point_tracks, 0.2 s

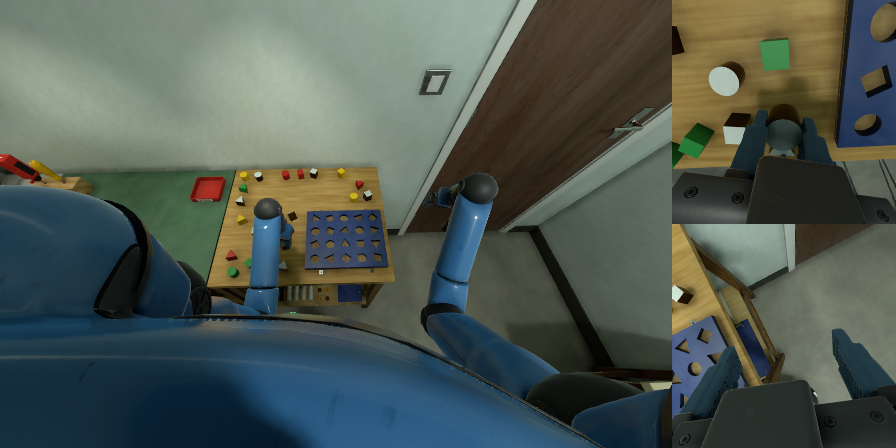R 349 -60 733, 12 9 99, 97 22 -13, 94. L -198 72 845, 0 50 87, 97 20 -11, 33. Base. Camera 1636, 0 -50 -87
0: (457.2, 197.4, 0.615)
1: (423.9, 201.0, 0.741)
2: (459.7, 208.3, 0.726)
10: (275.4, 226.7, 0.741)
11: (289.3, 243.6, 0.842)
12: (275.9, 240.6, 0.848)
base: (0.000, 0.000, 0.000)

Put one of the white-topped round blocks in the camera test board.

0: (457.1, 197.3, 0.615)
1: (423.8, 201.0, 0.741)
2: (459.7, 208.3, 0.726)
10: (289.2, 231.1, 0.734)
11: (300.5, 247.3, 0.836)
12: (289.5, 244.9, 0.841)
